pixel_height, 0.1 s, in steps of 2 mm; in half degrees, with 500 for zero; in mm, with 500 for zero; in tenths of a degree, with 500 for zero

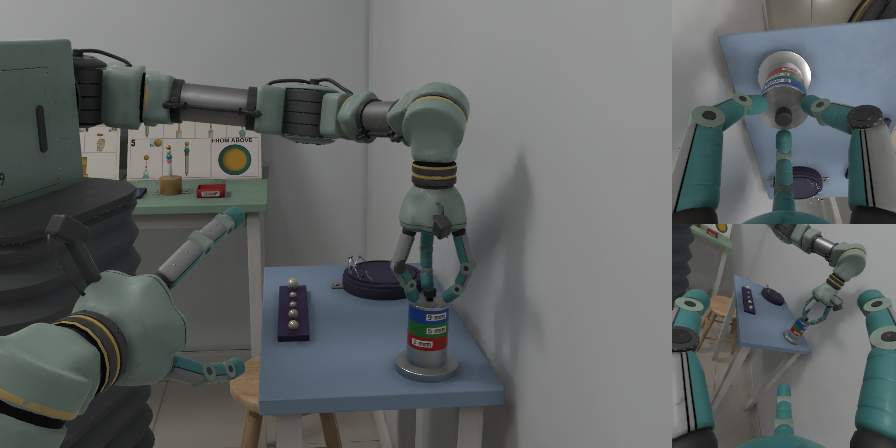R -133 237 620, 28 7 96, 96 1 -28, 142, tips 0 -82 147, 71 41 147, -71 41 147. L 131 357 940, 0 100 1, -87 0 -50, 38, tips 0 27 146, 23 -13 146, -24 -14 146. Base. Camera 1279, 0 27 96, 100 0 0

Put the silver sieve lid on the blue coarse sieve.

R190290521 L429269474497500491500t500501500i500500500m500500500 B500500500
